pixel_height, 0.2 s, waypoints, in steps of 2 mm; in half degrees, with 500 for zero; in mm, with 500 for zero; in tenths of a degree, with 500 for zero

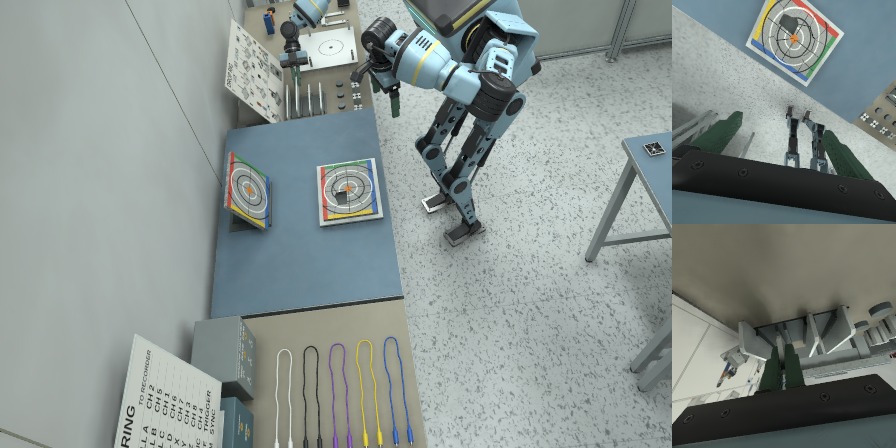R -362 1339 1688, 4 65 -76, 100 1 6, 5. L -8 986 1123, 1 100 0, -39 0 92, 110. Base. Camera 2158, -12 80 58, 99 15 0

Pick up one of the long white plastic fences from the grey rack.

R295076426500500500495 L385099586 B500500500
